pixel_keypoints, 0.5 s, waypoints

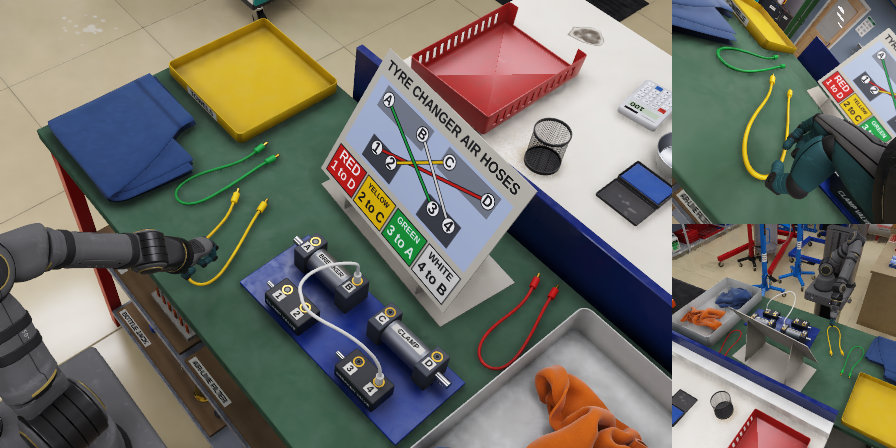R -264 86 1531, -5 58 82, 68 -58 45, 10, tips 15 23 90, 14 56 91, 5 37 62. Base. Camera 1315, 4 -61 -80

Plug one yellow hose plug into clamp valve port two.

R385470513382517520401512514t500500501i500500500m500500500 B500500500
